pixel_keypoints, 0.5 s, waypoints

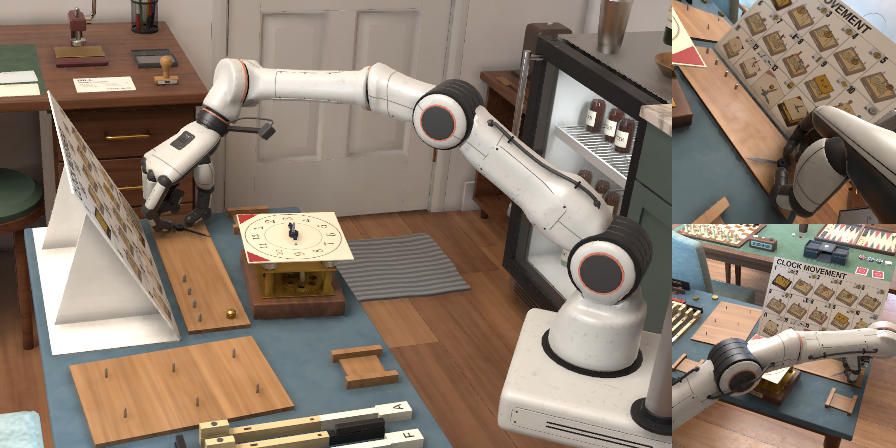R -291 9 1959, -10 91 41, -75 20 -63, 13, tips 24 42 155, 24 91 157, 9 62 105, -14 57 94, -31 56 84. Base. Camera 913, 7 -89 -45

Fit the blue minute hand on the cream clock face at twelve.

R346419501348507500336512502t501503500i501495499m500500501r500500500l501500500 B500500500
